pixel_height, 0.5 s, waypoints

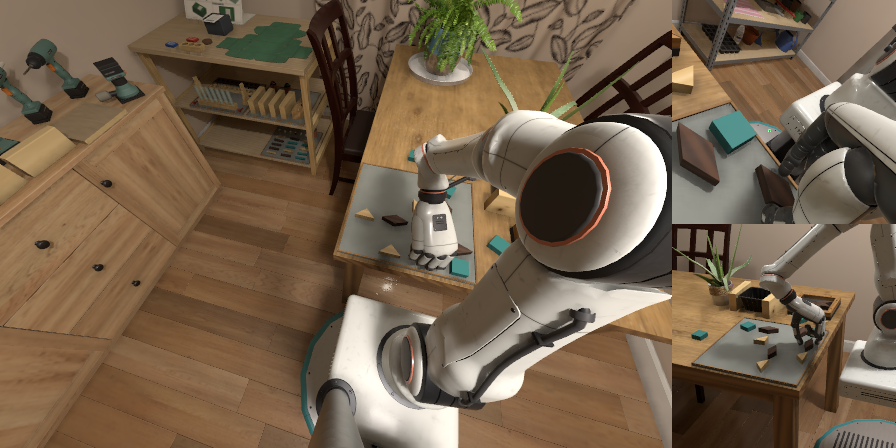R 267 631 279, 0 100 0, 12 0 -99, 23, tips 21 35 176, 21 98 178, 9 62 105, -14 57 93, -31 55 85. Base. Camera 668, 0 85 52, 100 0 0

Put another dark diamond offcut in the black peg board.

R424255033500500500494t500504501i500494500m500500500r500500499l501501499 B500500500
